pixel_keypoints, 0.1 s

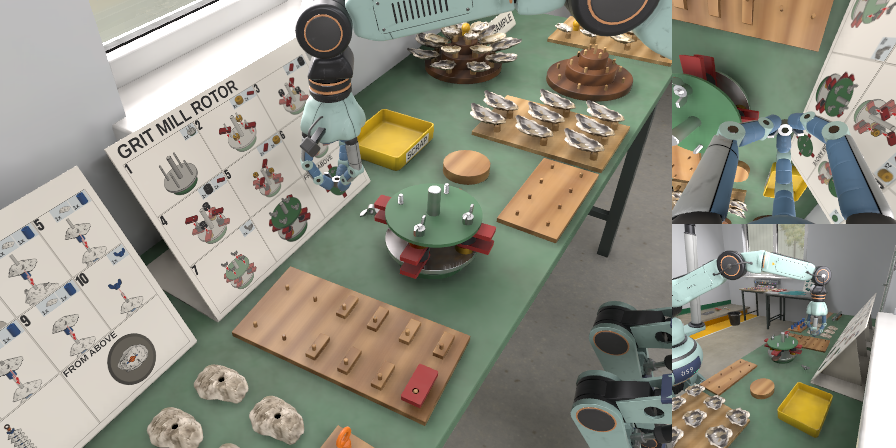R 2 -71 947, 7 76 64, -65 -46 61, 12, tips 0 -12 146, 13 7 147, -13 7 146. Base. Camera 1441, -6 -76 -65

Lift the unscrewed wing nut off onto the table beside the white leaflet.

R493356521502457523494448516t500505497i491496496m508496496 B500500500
